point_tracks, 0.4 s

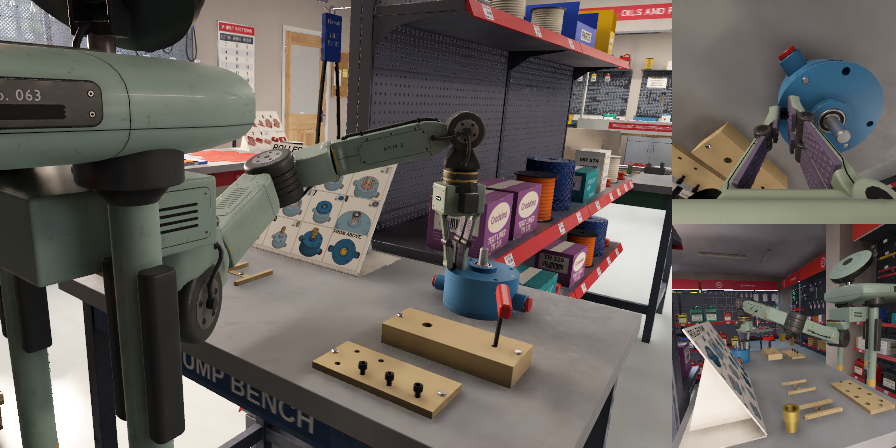R 227 67 1016, -3 97 24, 96 -4 29, 9. Base. Camera 399, 3 -97 -24
0: (457.6, 196.8, 0.987)
1: (445.8, 258.1, 1.012)
2: (459.0, 257.2, 1.020)
base: (0.000, 0.000, 0.000)

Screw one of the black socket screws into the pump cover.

0: (458.0, 197.9, 0.987)
1: (447.7, 257.8, 1.021)
2: (457.5, 259.8, 1.011)
